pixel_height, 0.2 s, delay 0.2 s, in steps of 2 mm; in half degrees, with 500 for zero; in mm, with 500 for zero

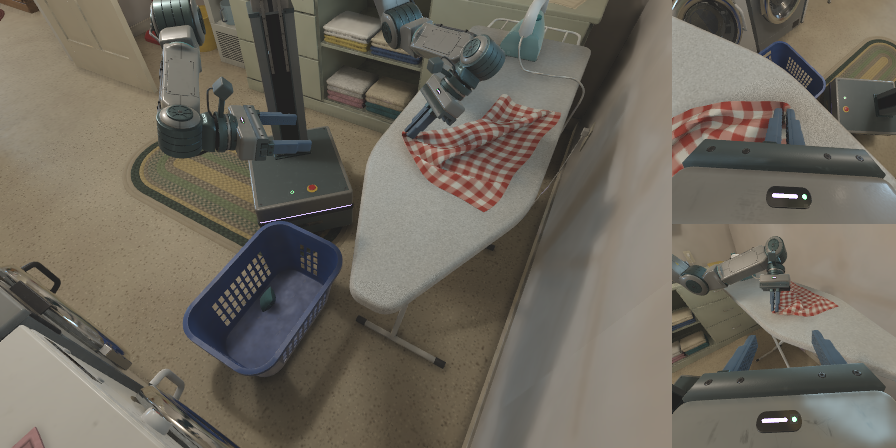R -92 446 585, 88 30 35, 37 -1 -93, 79. L 160 561 727, -62 77 -12, -20 -1 98, 6. Camera 1469, -3 78 62, 100 4 0

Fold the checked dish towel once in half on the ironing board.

R296131511 L408124454496507518498
